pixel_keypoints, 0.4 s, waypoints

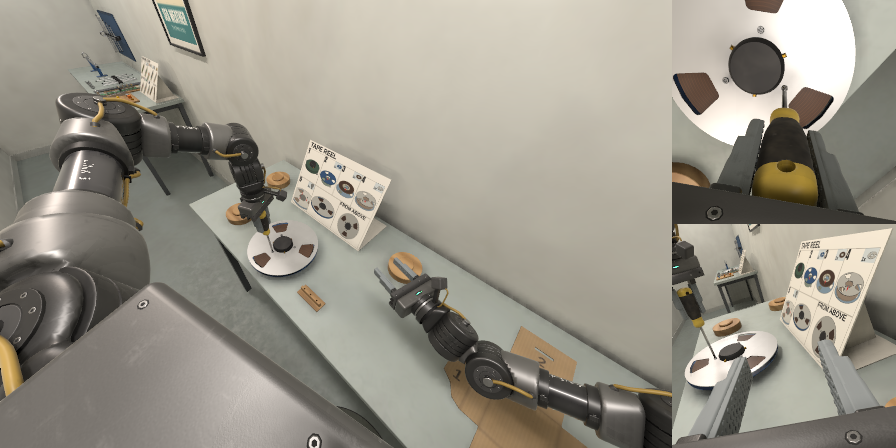R 139 117 634, -50 -56 66, 87 -36 35, 55. L -238 2 783, 0 69 72, -34 68 -65, 33. Base. Head 30 46. Camera 749, 0 -69 -72

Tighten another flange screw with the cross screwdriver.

R584616501540573501561555501 L418457500426502513428496486 B500500500
